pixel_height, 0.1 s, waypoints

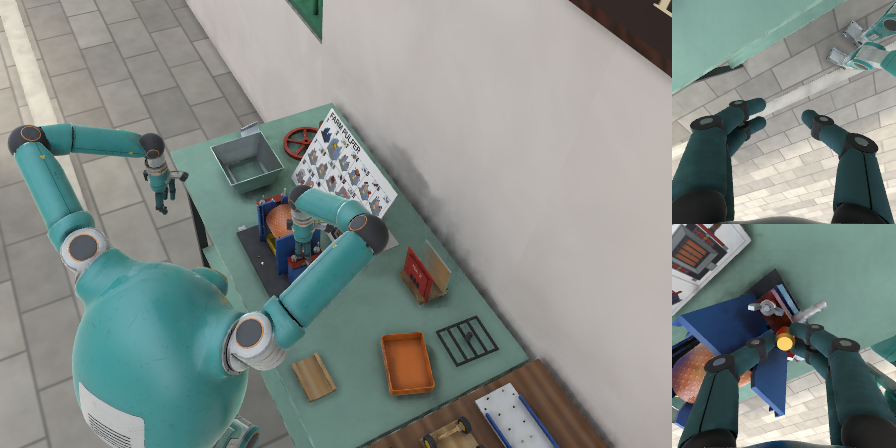R -36 1424 1069, 2 100 5, -5 5 -100, 13, tips 0 -17 146, 12 14 147, -12 13 146. L -456 1412 1222, 0 100 0, -4 0 -100, 39, tips 0 29 145, 12 -28 147, -12 -28 147. Base. Camera 1581, 3 77 63, 100 -4 0

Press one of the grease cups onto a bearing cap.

R304248157500500500504t500497500i500503500m500503500 L166202168500500500499t500500500i500499500m500500500 B500500500
